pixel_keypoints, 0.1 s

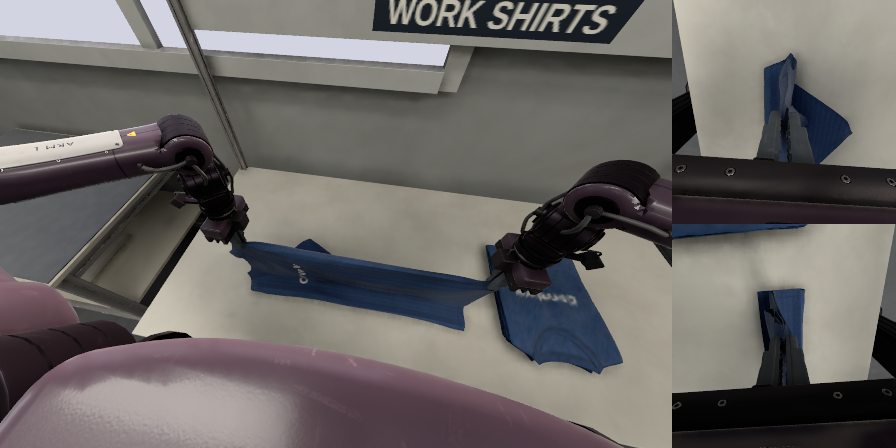R 365 137 521, -1 64 77, -18 76 -63, 4. L -250 47 585, -1 63 77, 19 -76 62, 6. Base. Head 11 54. Camera 722, 0 -59 -81

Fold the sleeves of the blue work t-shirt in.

R697550456659587459662598466 L381480463403519473396537463 B500500500
